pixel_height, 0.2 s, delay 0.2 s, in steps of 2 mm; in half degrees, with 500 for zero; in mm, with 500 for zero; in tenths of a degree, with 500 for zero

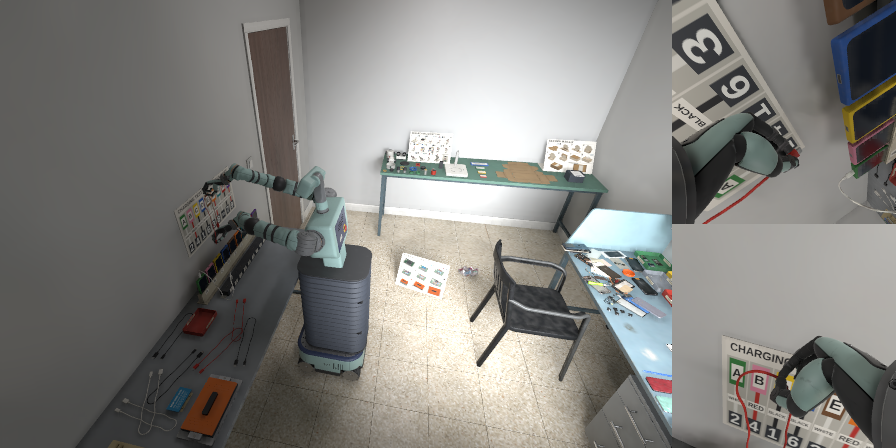R -689 839 1534, -36 76 -53, -93 -23 30, 0, tips 15 32 90, 16 43 91, 6 37 54. L -691 1119 1514, -21 31 -93, 98 0 -22, 1, tips 13 -32 105, 16 -47 105, 3 -45 105. Base. Camera 2147, -1 55 83, 100 1 0

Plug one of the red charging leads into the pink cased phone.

R208206638494492491501t500503499i501497498m500500500 L213245509500502498499t502481492i500511495m501507496 B500500500
